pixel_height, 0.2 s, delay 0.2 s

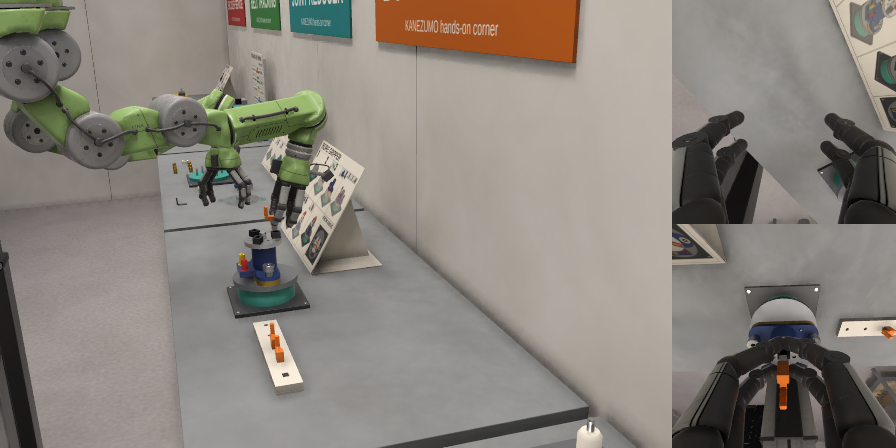R -138 456 1495, -28 96 -8, 26 -1 -97, 0, tips 19 -5 145, 18 5 145, -18 11 146, -18 -14 146. L -314 485 1789, 0 100 0, 94 -1 -35, 90, tips 18 53 147, 18 -53 147, -18 -52 147, -18 53 147. Base. Camera 645, -1 30 95, 100 3 0

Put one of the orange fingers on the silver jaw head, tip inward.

R282219189502500497501t500511494i500484491m500481491r500519491 L226200160500500500501i500500500m500500500r500501500
